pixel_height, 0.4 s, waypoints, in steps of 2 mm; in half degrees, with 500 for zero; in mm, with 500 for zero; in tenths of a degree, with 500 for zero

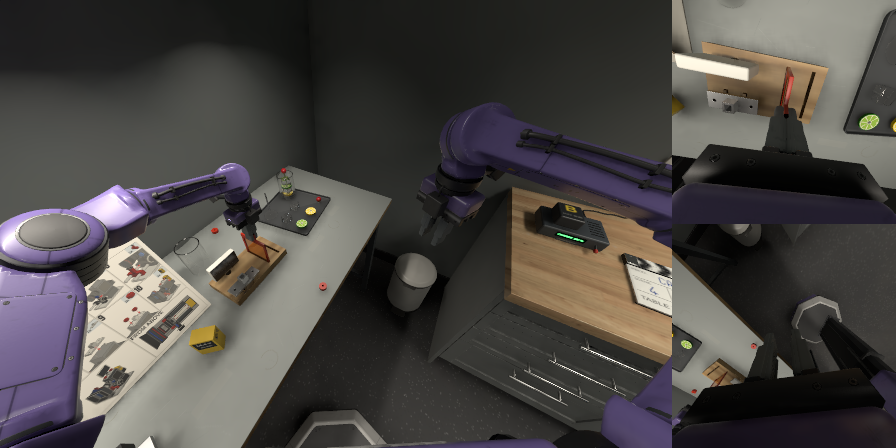R 203 349 318, 1 100 0, 54 0 -84, 22. L -274 540 484, -2 100 -3, 49 4 87, 4. Base. Camera 1535, 0 71 70, 100 0 0

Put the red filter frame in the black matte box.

R432233593500501501500 L245222527500501500496 B500500499
